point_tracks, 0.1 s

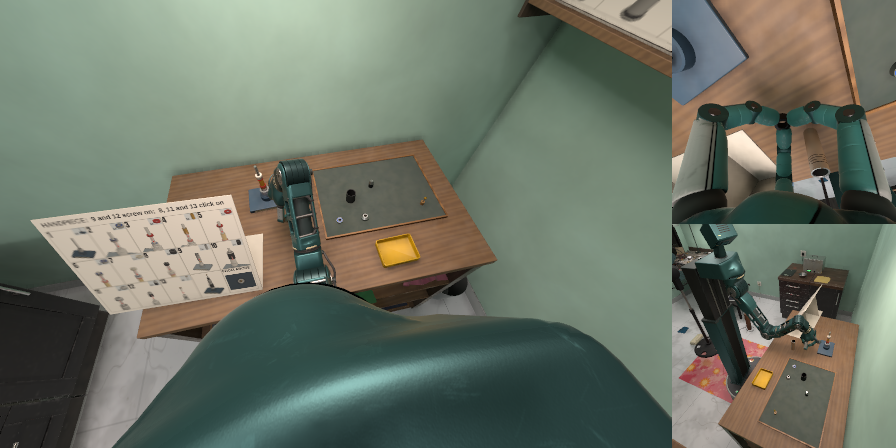R -147 -38 738, -1 52 85, 69 62 -37, 12, tips 0 -15 135, 11 6 136, -13 7 136. Base. Camera 1494, 0 -52 -86
0: (283.4, 187.7, 0.636)
1: (287.4, 208.7, 0.744)
2: (293.3, 214.5, 0.732)
3: (0.000, -0.015, 0.135)
4: (0.011, 0.006, 0.136)
5: (-0.013, 0.007, 0.136)
base: (0.000, 0.000, 0.000)

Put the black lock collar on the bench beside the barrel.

0: (288.3, 198.0, 0.662)
1: (292.6, 217.7, 0.769)
2: (296.2, 221.4, 0.761)
3: (0.000, -0.006, 0.130)
4: (-0.002, 0.001, 0.125)
5: (0.002, 0.001, 0.124)
